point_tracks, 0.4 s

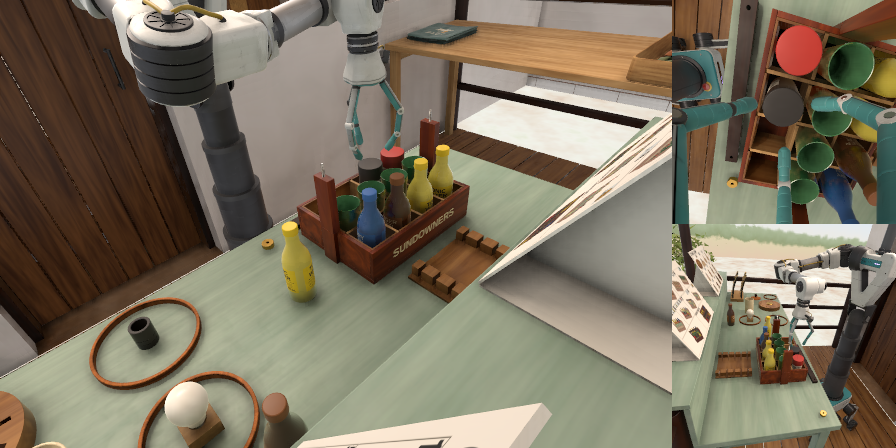R 73 -172 884, 10 80 59, 44 50 -75, 69, tips 0 -40 199, 35 21 199, -35 21 200. Base. Camera 566, -9 -79 -60
0: (364.8, 92.0, 0.813)
1: (358.4, 138.8, 0.917)
2: (378.3, 153.0, 0.851)
3: (0.000, -0.040, 0.199)
4: (0.035, 0.021, 0.199)
5: (-0.035, 0.021, 0.200)
base: (0.000, 0.000, 0.000)

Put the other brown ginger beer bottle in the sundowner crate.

0: (365.3, 73.9, 0.733)
1: (358.5, 128.0, 0.834)
2: (379.2, 141.1, 0.776)
3: (0.000, -0.035, 0.199)
4: (0.030, 0.017, 0.199)
5: (-0.030, 0.017, 0.199)
